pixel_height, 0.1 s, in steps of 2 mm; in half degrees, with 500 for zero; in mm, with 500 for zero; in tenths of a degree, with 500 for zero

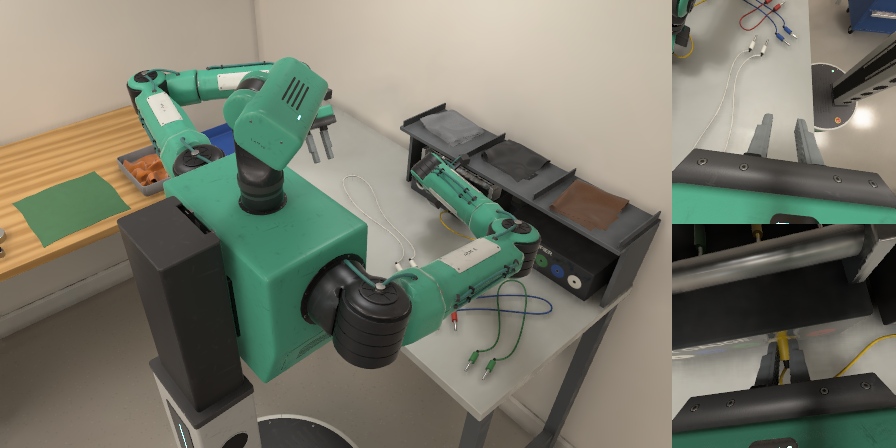R 326 1000 1279, 45 82 35, 62 0 -79, 13. L -35 821 1260, 29 81 -52, -86 -1 -51, 29. Base. Camera 1891, 0 64 77, 100 0 0

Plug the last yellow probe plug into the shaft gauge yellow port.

R454206445500500500487 L322155535 B500500500
